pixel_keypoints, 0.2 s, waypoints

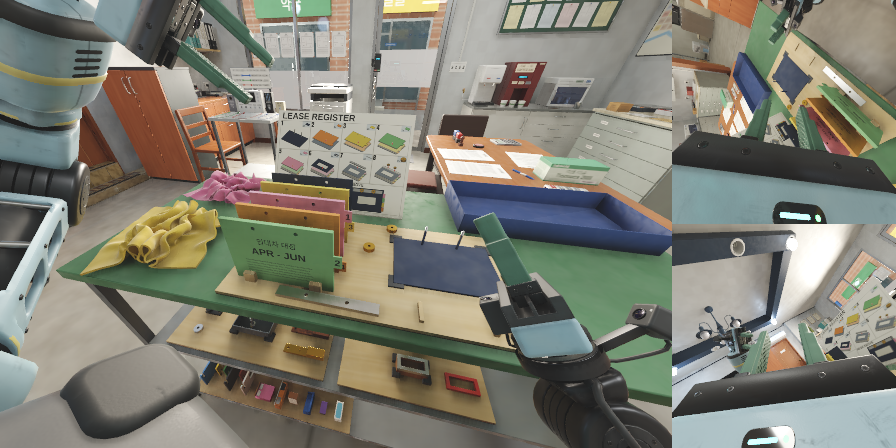R 179 2 263, -34 -91 23, 56 0 83, 40. L -95 -166 249, 76 53 38, -65 70 31, 36. Base. Head 32 35. Camera 378, 0 -82 -57

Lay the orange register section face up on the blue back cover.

R686661530637506510632510551 L321164598408336561436281616 B500500500
